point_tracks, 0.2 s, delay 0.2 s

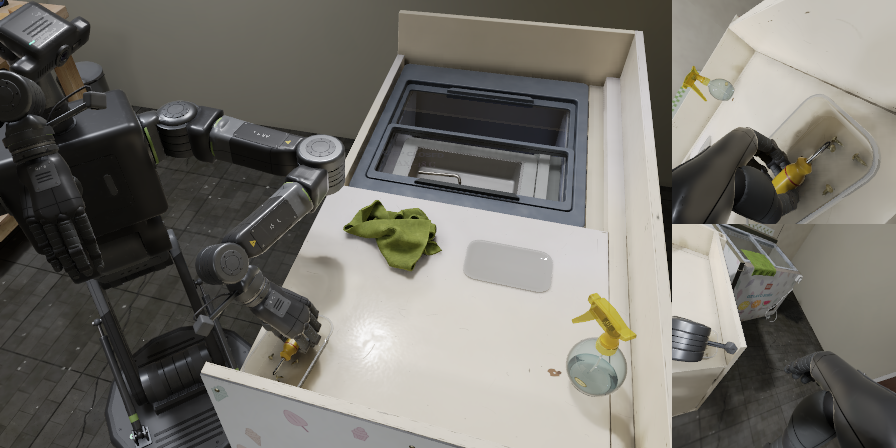R -377 23 853, 5 71 70, 45 61 -65, 96, tips 15 -12 123, 21 106 124, 4 106 125, -13 107 122, -28 104 102. L -79 220 1056, 13 57 81, -89 -29 35, 21, tips 15 -30 124, 21 -66 125, 4 -67 125, -13 -62 122, -28 -63 109. Camera 919, -5 -71 -70
0: (54.2, 177.6, 0.768)
1: (80.2, 215.1, 0.890)
2: (92.6, 263.4, 0.815)
3: (0.015, -0.012, 0.123)
4: (0.021, 0.106, 0.124)
5: (0.004, 0.106, 0.125)
6: (-0.013, 0.107, 0.122)
7: (-0.028, 0.104, 0.102)
10: (279.4, 312.1, 0.959)
11: (283.6, 336.3, 1.063)
12: (302.5, 344.4, 1.049)
13: (0.015, -0.030, 0.124)
14: (0.021, -0.066, 0.125)
15: (0.004, -0.067, 0.125)
16: (-0.013, -0.062, 0.122)
17: (-0.028, -0.063, 0.109)

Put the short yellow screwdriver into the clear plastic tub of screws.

0: (54.2, 177.8, 0.768)
1: (80.3, 215.3, 0.890)
2: (92.8, 263.6, 0.815)
10: (279.2, 312.3, 0.959)
11: (283.3, 336.4, 1.064)
12: (303.3, 344.8, 1.049)
13: (0.015, -0.029, 0.124)
14: (0.021, -0.067, 0.125)
15: (0.004, -0.068, 0.125)
16: (-0.013, -0.064, 0.122)
17: (-0.027, -0.065, 0.109)
